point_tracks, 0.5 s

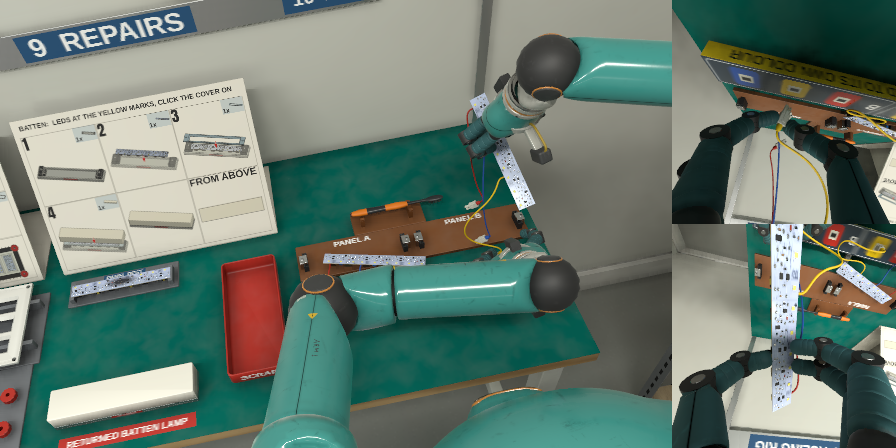R 241 -129 925, -1 22 98, -90 43 -11, 16, tips 0 -19 129, 12 14 131, -12 15 131. L 270 48 1023, -4 -13 99, -94 35 1, 25, tips 0 7 143, 12 -13 142, -12 -57 147. Base. Camera 910, -10 -64 -76
0: (517.1, 106.5, 0.808)
1: (503.4, 133.4, 0.927)
2: (482.8, 143.2, 0.923)
3: (0.000, -0.019, 0.129)
4: (0.012, 0.014, 0.131)
5: (-0.012, 0.015, 0.131)
10: (519.6, 265.5, 0.904)
11: (482.9, 256.1, 1.023)
12: (508.0, 246.8, 1.022)
13: (0.000, 0.007, 0.143)
14: (0.012, -0.013, 0.142)
15: (-0.012, -0.057, 0.147)
base: (0.000, 0.000, 0.000)

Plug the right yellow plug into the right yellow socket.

0: (516.2, 107.4, 0.811)
1: (498.1, 136.6, 0.929)
2: (486.2, 142.3, 0.926)
3: (0.000, -0.015, 0.128)
4: (0.012, 0.013, 0.130)
5: (-0.012, 0.009, 0.128)
10: (512.9, 266.7, 0.908)
11: (483.5, 260.8, 1.028)
12: (497.1, 249.0, 1.026)
13: (0.000, 0.001, 0.141)
14: (0.012, -0.005, 0.139)
